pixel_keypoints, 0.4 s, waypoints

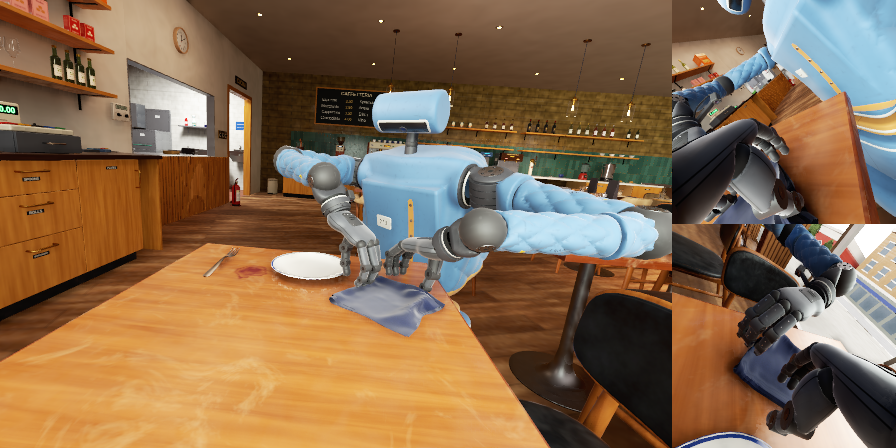R 46 107 672, -8 97 21, 72 20 -66, 41, tips 17 18 124, 26 75 125, 6 75 124, -15 76 121. L 163 122 684, -23 86 46, 44 51 -74, 55, tips 17 -11 124, 27 -83 125, 6 -83 124, -16 -83 121. Camera 279, 7 -97 -21

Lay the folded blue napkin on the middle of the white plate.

R525504505511578502530590508t500500500i500500500m500500500r500500500 L592515502584602499562566507t500500500i500500500m500500500r500500500
